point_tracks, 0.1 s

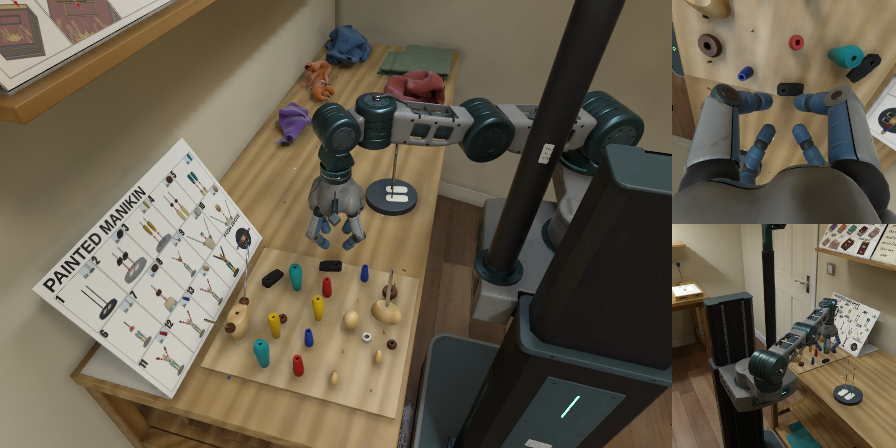R 0 24 934, 0 73 69, -69 -50 53, 45, tips 0 -33 156, 31 0 155, 0 31 155, -31 0 155. Base. Camera 758, 0 -73 -68
0: (334.9, 190.8, 0.852)
1: (345.8, 242.2, 0.917)
2: (324.9, 226.7, 0.951)
3: (0.000, -0.033, 0.156)
4: (0.031, 0.000, 0.155)
5: (0.000, 0.031, 0.155)
6: (-0.031, 0.000, 0.155)
base: (0.000, 0.000, 0.000)

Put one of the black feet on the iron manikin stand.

0: (330.3, 202.6, 0.864)
1: (340.2, 251.9, 0.931)
2: (321.9, 237.3, 0.963)
3: (0.000, -0.029, 0.155)
4: (0.024, 0.000, 0.153)
5: (0.000, 0.024, 0.153)
6: (-0.024, 0.000, 0.153)
